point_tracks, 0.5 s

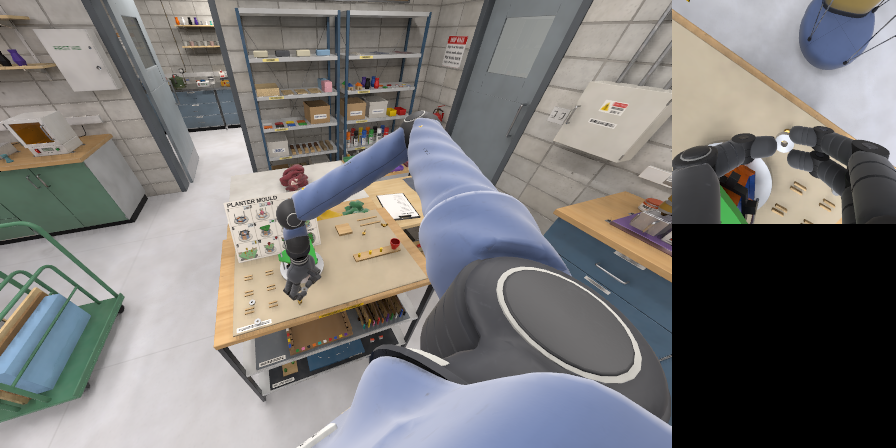R -121 253 865, 0 75 66, -66 49 -57, 12, tips 0 -20 158, 15 15 160, -15 15 160. Base. Camera 1740, 0 -76 -65
0: (300.6, 269.4, 0.786)
1: (306.7, 285.9, 0.874)
2: (300.6, 291.4, 0.856)
3: (0.000, -0.020, 0.158)
4: (0.015, 0.015, 0.160)
5: (-0.015, 0.015, 0.160)
base: (0.000, 0.000, 0.000)

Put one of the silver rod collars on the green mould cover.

0: (299.8, 237.8, 0.863)
1: (303.7, 256.2, 0.950)
2: (300.8, 259.3, 0.937)
3: (0.000, -0.016, 0.156)
4: (0.015, 0.011, 0.158)
5: (-0.015, 0.012, 0.158)
